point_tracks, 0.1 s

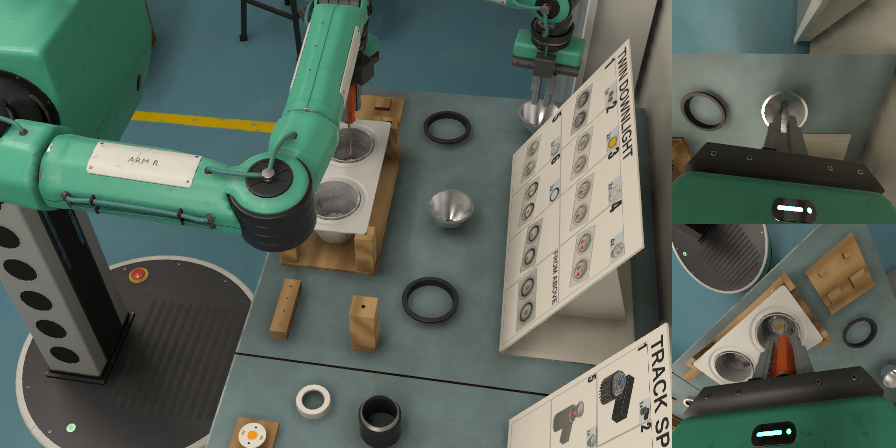R 19 -191 1408, 4 66 75, 63 -60 49, 25. L 362 -223 1503, 6 67 74, 93 23 -28, 9. Base. Camera 1868, -6 -67 -74
0: (344.3, 47.9, 1.318)
1: (338.2, 114.3, 1.397)
2: (355.3, 99.9, 1.419)
10: (549.4, 39.7, 1.415)
11: (549.1, 97.8, 1.499)
12: (532.4, 94.6, 1.508)
base: (0.000, 0.000, 0.000)

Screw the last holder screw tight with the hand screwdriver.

0: (345.0, 47.8, 1.318)
1: (344.2, 110.8, 1.402)
2: (350.2, 103.7, 1.413)
10: (549.4, 39.9, 1.415)
11: (549.2, 98.0, 1.499)
12: (532.3, 94.8, 1.508)
